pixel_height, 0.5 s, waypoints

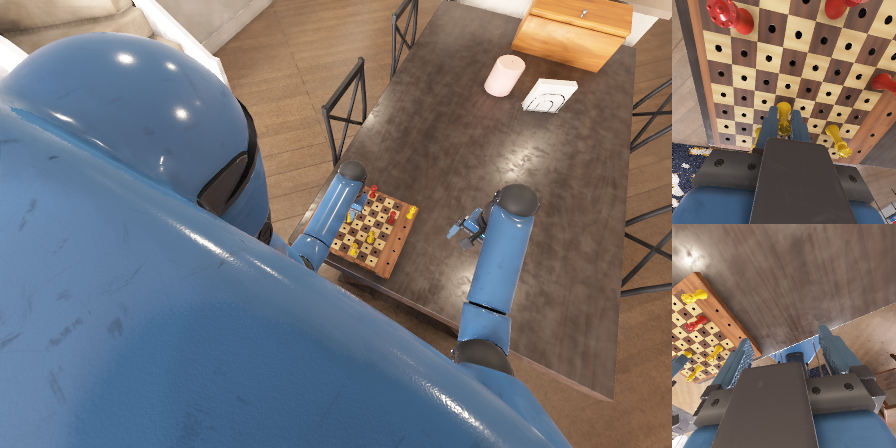R 356 706 291, 0 100 0, 72 0 -69, 94. L 45 841 459, 0 100 0, 89 0 -46, 19. Camera 912, 0 89 45, 100 0 0

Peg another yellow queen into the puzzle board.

R467244206500500500500 L348214065500501500481
